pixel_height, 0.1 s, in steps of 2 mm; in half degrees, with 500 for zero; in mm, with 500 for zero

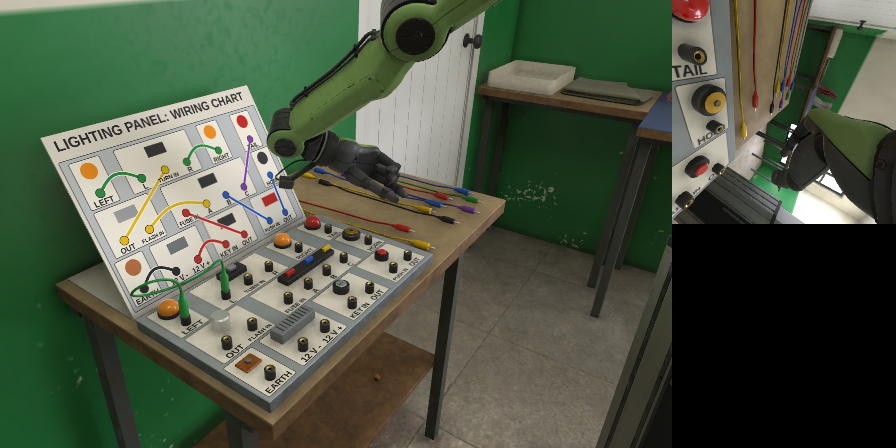R 112 390 854, 76 41 -50, 48 17 86, 12, tips 15 28 125, 15 66 126, 6 44 74, -10 40 66. Camera 1332, 0 47 88, 100 -1 0

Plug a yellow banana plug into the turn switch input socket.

R408188471500508500501t500500500i500500500m500500500r499500500
